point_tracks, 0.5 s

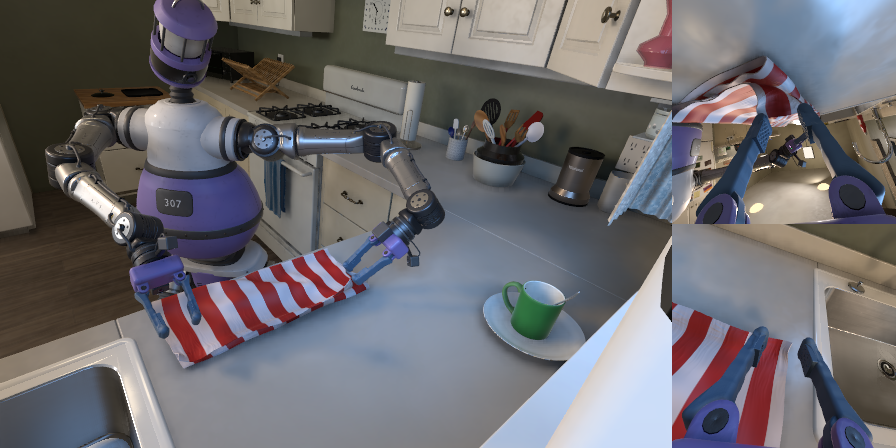R -277 172 656, 54 76 -37, -77 26 -58, 39. L 43 105 838, -75 66 4, 37 48 -80, 35. Camera 1471, 7 -87 -49
0: (153.6, 265.9, 0.700)
1: (194.5, 313.6, 0.673)
2: (160.4, 327.5, 0.639)
10: (394.4, 234.7, 0.832)
11: (359.3, 277.0, 0.816)
12: (349.2, 263.0, 0.859)

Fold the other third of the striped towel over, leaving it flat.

0: (153.0, 262.7, 0.698)
1: (194.1, 310.4, 0.671)
2: (159.5, 324.3, 0.636)
10: (399.6, 231.8, 0.833)
11: (364.6, 274.1, 0.816)
12: (354.1, 260.1, 0.860)
